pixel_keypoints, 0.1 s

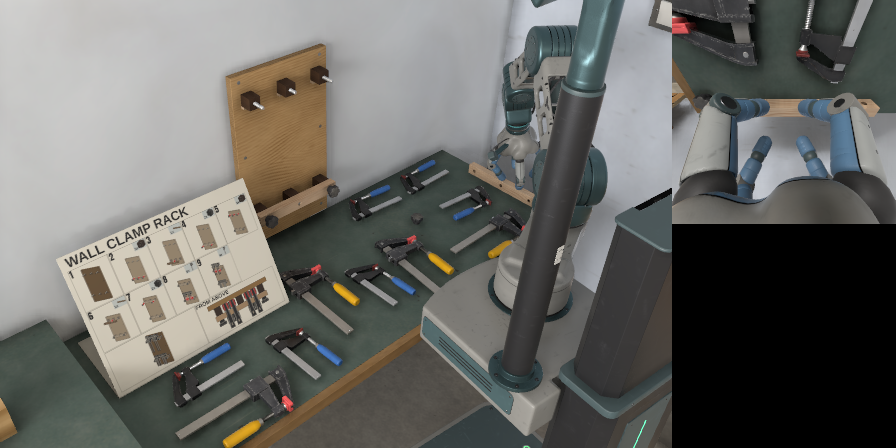R 485 -134 1874, 18 67 72, 6 -74 67, 58, tips 0 -39 158, 38 0 158, 0 39 157, -39 0 157. Base. Camera 1119, 0 -79 -61

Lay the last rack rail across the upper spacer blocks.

R679374501681442500677409503i500500500m500500500r500500500
